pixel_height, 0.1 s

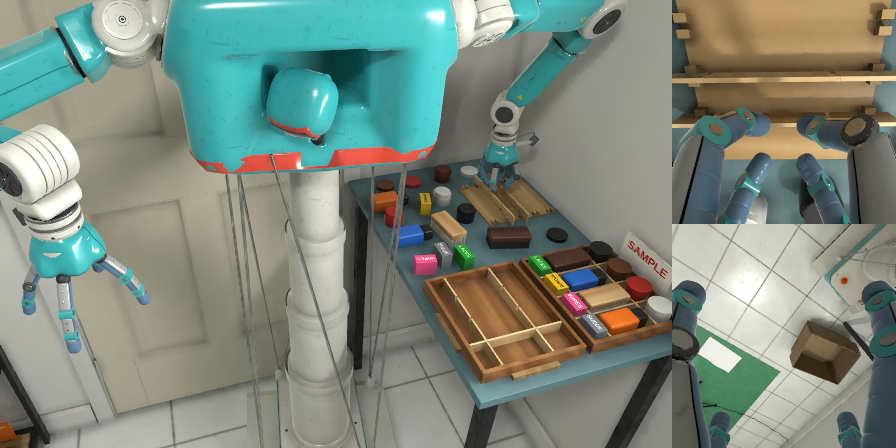R -331 534 528, 0 100 0, 99 0 13, 126, tips 0 -73 123, 72 0 123, 0 72 123, -72 0 123. L 414 798 1215, 6 100 3, 88 -4 -48, 30, tips 0 21 123, 22 0 124, 0 -22 123, -22 0 123. Base. Camera 864, 0 61 79, 100 0 0

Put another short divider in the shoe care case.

R086301330t500500500i500500500r500500500 L495185057t500501500i500500500m500500499r500500500 B500500500
